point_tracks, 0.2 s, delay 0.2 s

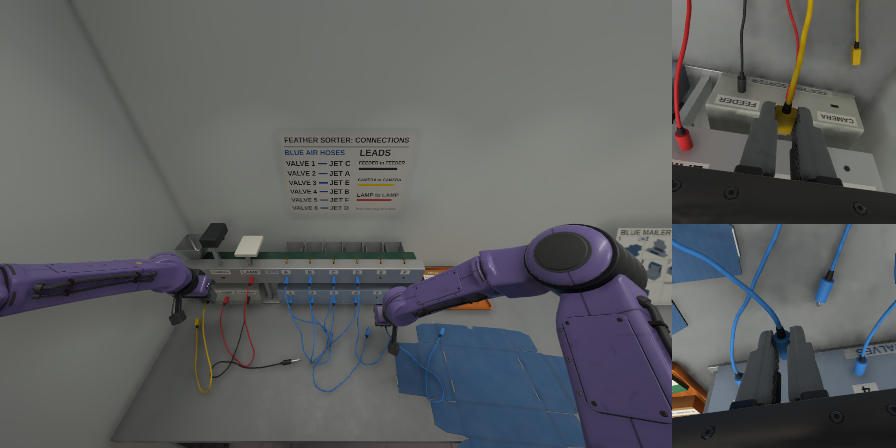R 160 317 727, -1 55 84, -100 1 -2, 13. L -391 224 687, 0 55 83, -100 0 0, 17. Base. Head 0 38. Camera 786, 0 -79 -62
0: (392.5, 312.8, 0.627)
1: (389.4, 320.6, 0.728)
2: (379.3, 320.8, 0.727)
10: (185.9, 283.2, 0.587)
11: (201.6, 296.1, 0.687)
12: (213.6, 296.1, 0.687)
base: (0.000, 0.000, 0.000)
head: (0.000, 0.665)

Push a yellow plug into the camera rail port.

0: (386.5, 303.7, 0.676)
1: (382.3, 310.2, 0.780)
2: (376.5, 310.3, 0.780)
10: (194.0, 277.0, 0.618)
11: (211.2, 287.8, 0.722)
12: (217.5, 287.8, 0.722)
head: (-0.001, 0.664)
